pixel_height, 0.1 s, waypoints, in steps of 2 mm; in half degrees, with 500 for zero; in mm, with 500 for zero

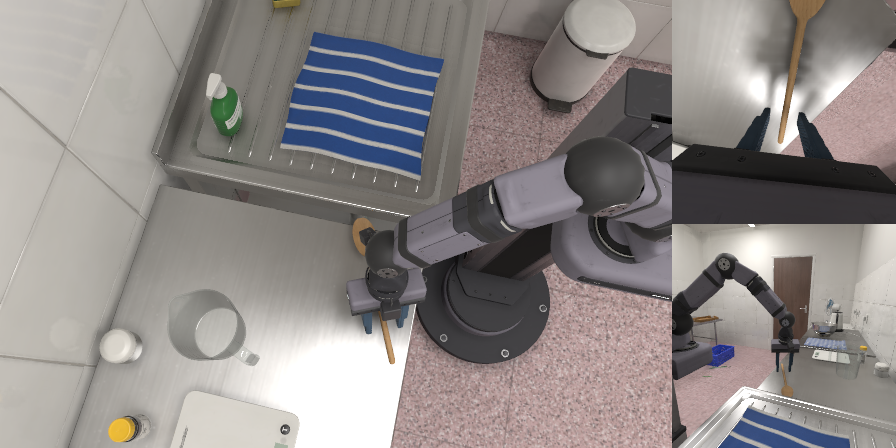R 93 1033 129, 5 97 -26, 98 0 19, 50. Camera 1920, 0 95 30, 100 0 0

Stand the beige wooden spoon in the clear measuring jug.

R383322444500500500450
